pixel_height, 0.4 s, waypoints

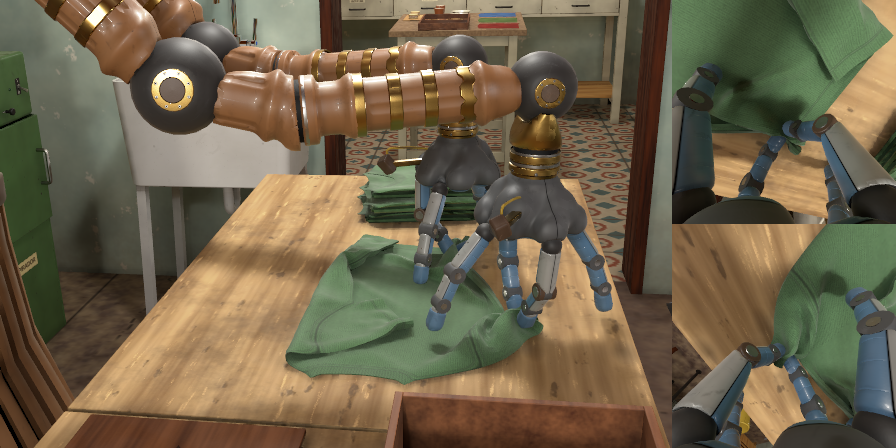R 219 470 969, -4 100 -1, -26 0 97, 0, tips 0 -11 179, 116 0 177, 0 9 179, -116 0 177. L 169 481 1215, 0 100 0, -84 0 54, 0, tips 0 11 175, 116 0 177, 0 -9 174, -116 0 177. Camera 500, -1 34 94, 100 3 0

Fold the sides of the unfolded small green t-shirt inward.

R514293053501508498499t500528481i501500500m500462470r500500500 L455242027t500483489i500500500m500525482r500500500
